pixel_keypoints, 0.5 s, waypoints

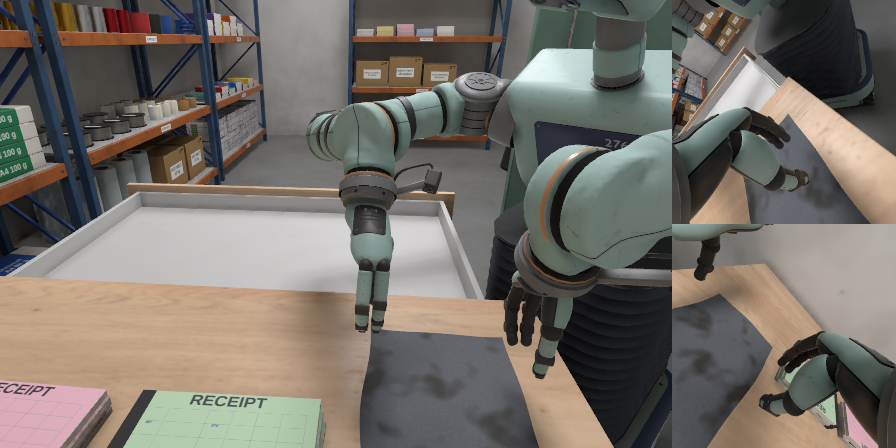R 41 94 460, -1 94 35, -12 34 -93, 41, tips 13 12 104, 18 66 105, 3 67 105. L 202 130 429, -2 96 27, -11 27 -96, 42, tips 13 -12 105, 18 -66 106, 3 -67 106. Camera 993, 0 -91 -41

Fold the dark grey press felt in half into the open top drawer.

R541513439539637467535697456t500500500i500500500 L709524503703716497681663507t500500500i500500500m500500500
